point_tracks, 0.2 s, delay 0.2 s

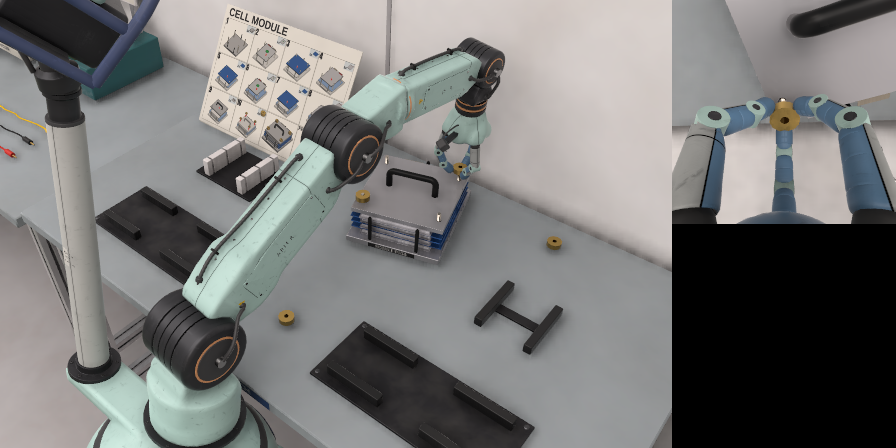R 258 -117 1451, 0 70 71, -35 -67 66, 23, tips 0 -18 146, 17 9 147, -18 11 146. Base. Camera 991, -2 -75 -66
0: (467.0, 120.0, 1.366)
1: (464.0, 172.9, 1.437)
2: (454.3, 160.3, 1.465)
3: (0.000, -0.018, 0.146)
4: (0.017, 0.009, 0.147)
5: (-0.018, 0.011, 0.146)
base: (0.000, 0.000, 0.000)

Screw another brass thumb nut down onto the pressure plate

0: (467.1, 121.2, 1.367)
1: (462.4, 171.9, 1.443)
2: (456.0, 163.6, 1.462)
3: (0.000, -0.009, 0.142)
4: (0.004, 0.004, 0.141)
5: (-0.006, 0.004, 0.140)
